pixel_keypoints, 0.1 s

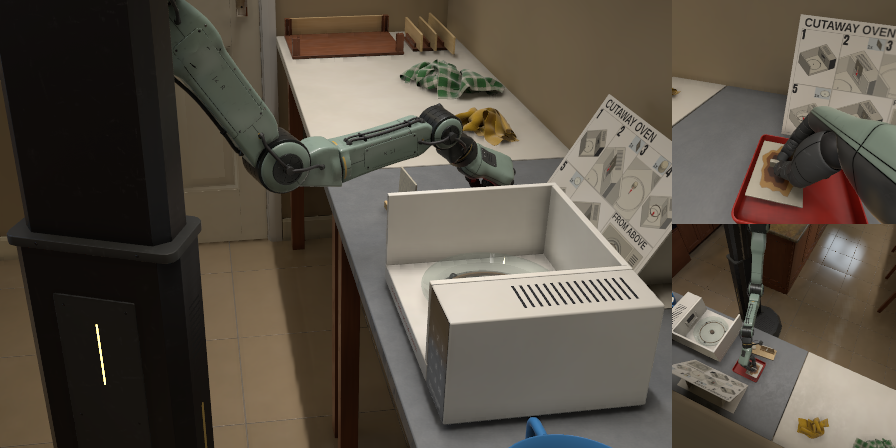R 317 -66 1901, -2 58 82, 100 2 1, 0, tips 19 48 148, 22 66 149, 8 54 75, -14 51 68. Base. Camera 821, 0 -89 -45

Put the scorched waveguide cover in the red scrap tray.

R654418506638468506650469506t506525490i505477489m500500500r500499501 B500500500
